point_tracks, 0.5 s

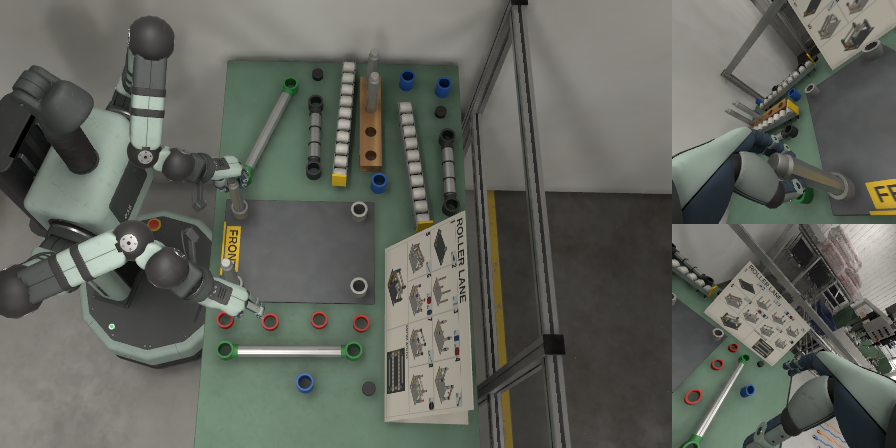R -192 153 1339, -2 37 93, 96 26 -9, 81, tips 13 -11 103, 20 89 104, 5 89 105, -9 33 55. L -241 -91 1638, 0 38 93, -88 45 -18, 21, tips 13 -21 104, 21 -56 106, 6 -54 105, -9 -36 47. Base. Camera 1656, 2 -37 -93
0: (226.8, 285.0, 1.228)
1: (209.8, 295.9, 1.343)
2: (259.7, 310.3, 1.335)
3: (0.013, -0.011, 0.103)
4: (0.020, 0.089, 0.104)
5: (0.005, 0.089, 0.105)
6: (-0.009, 0.033, 0.055)
10: (224.7, 160.6, 1.527)
11: (224.3, 188.1, 1.634)
12: (240.1, 180.4, 1.642)
13: (0.013, -0.021, 0.104)
14: (0.021, -0.056, 0.106)
15: (0.006, -0.054, 0.105)
16: (-0.009, -0.036, 0.047)
base: (0.000, 0.000, 0.000)

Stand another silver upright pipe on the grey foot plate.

0: (227.0, 285.0, 1.228)
1: (209.9, 296.0, 1.343)
2: (259.7, 310.3, 1.335)
3: (0.013, -0.010, 0.103)
10: (223.1, 156.5, 1.508)
11: (221.5, 185.2, 1.615)
12: (239.9, 176.4, 1.624)
13: (0.013, -0.017, 0.105)
14: (0.021, -0.060, 0.106)
15: (0.006, -0.058, 0.105)
